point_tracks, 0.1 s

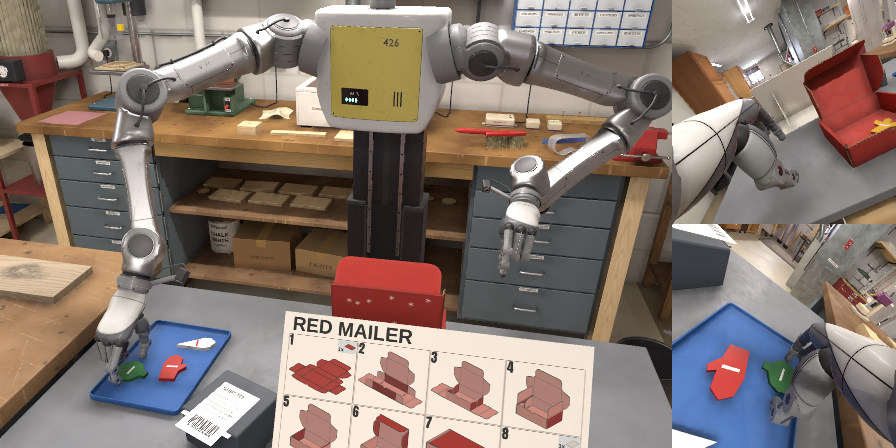R -394 276 1073, 0 91 42, -31 40 -86, 40, tips 13 12 129, 16 90 130, 6 47 80, -11 43 71. L 338 90 1131, -26 96 6, 19 -1 98, 34, tips 13 -16 134, 16 -86 136, 7 -47 81, -11 -44 72. Base. Camera 1568, -1 -90 -43
0: (121.0, 314.2, 1.023)
1: (140.6, 356.6, 1.099)
2: (120.8, 376.1, 1.047)
3: (0.013, 0.012, 0.129)
4: (0.016, 0.090, 0.130)
5: (0.006, 0.047, 0.080)
6: (-0.011, 0.043, 0.071)
10: (517.4, 210.1, 1.125)
11: (499.8, 266.0, 1.158)
12: (502.6, 268.3, 1.105)
13: (0.013, -0.016, 0.134)
14: (0.016, -0.086, 0.136)
15: (0.007, -0.047, 0.081)
16: (-0.011, -0.044, 0.072)
base: (0.000, 0.000, 0.000)

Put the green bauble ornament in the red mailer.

0: (121.5, 315.0, 1.023)
1: (140.6, 357.8, 1.099)
2: (121.5, 376.6, 1.049)
3: (0.013, 0.014, 0.127)
4: (0.016, 0.088, 0.128)
10: (517.2, 210.2, 1.124)
11: (499.6, 266.0, 1.157)
12: (502.4, 268.4, 1.105)
13: (0.013, -0.017, 0.134)
